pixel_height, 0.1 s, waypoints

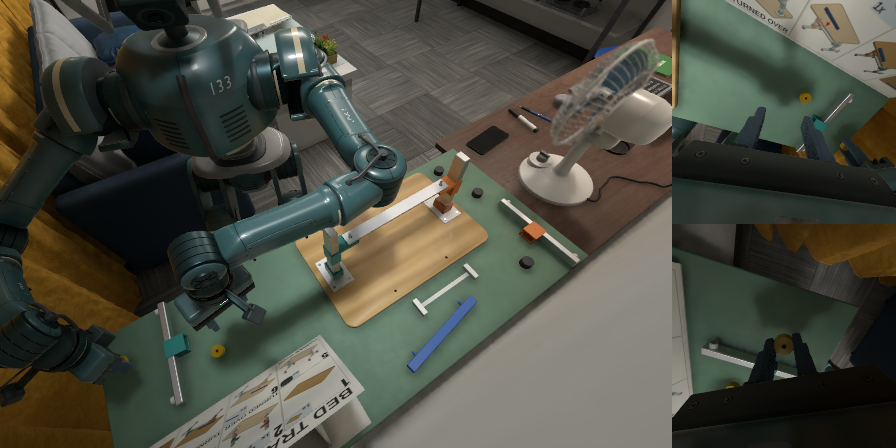R -459 636 100, 0 100 0, -88 0 47, 24. L -224 556 172, -14 99 -4, -70 -12 -70, 50. Base. Camera 697, -3 83 55, 100 4 0

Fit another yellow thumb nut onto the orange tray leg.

R118362060499500500476 L221321125505465497500 B500500500
